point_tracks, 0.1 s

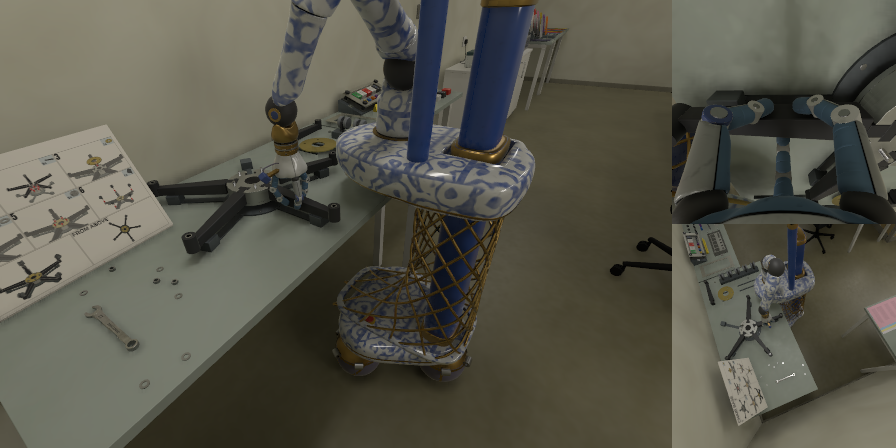R -116 -64 926, 4 80 60, -42 -53 74, 33, tips 0 -22 145, 19 9 145, -27 14 147. Base. Camera 1296, -3 -83 -56
0: (287.6, 160.7, 0.854)
1: (296.4, 204.7, 0.907)
2: (290.1, 195.6, 0.946)
3: (0.000, -0.022, 0.145)
4: (0.019, 0.009, 0.145)
5: (-0.027, 0.014, 0.147)
base: (0.000, 0.000, 0.000)

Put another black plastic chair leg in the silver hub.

0: (287.9, 161.2, 0.855)
1: (295.8, 203.9, 0.912)
2: (291.2, 197.3, 0.940)
3: (0.000, -0.021, 0.145)
4: (0.017, 0.010, 0.145)
5: (-0.024, 0.012, 0.146)
